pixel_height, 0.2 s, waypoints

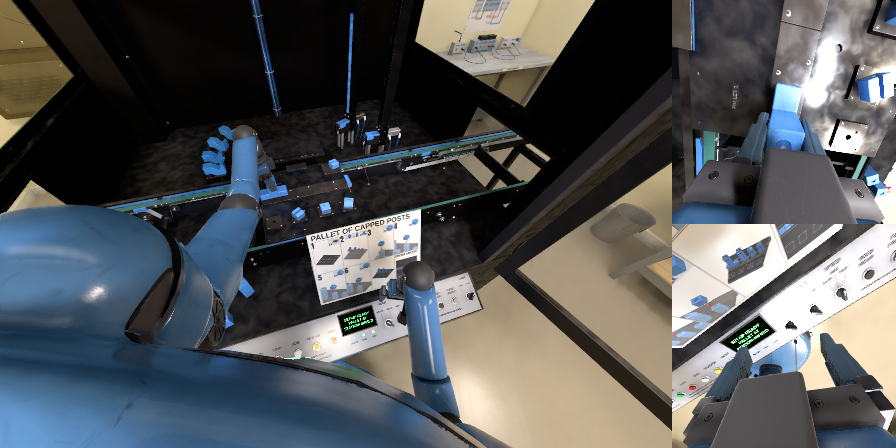R 203 741 249, 1 100 9, 99 0 -12, 94. L -263 639 688, 17 98 5, 30 -1 -95, 42. Base. Head 22 53. Camera 876, 0 80 60, 100 0 0

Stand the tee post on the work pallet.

R396298135 L272185232500500501490 B500500500
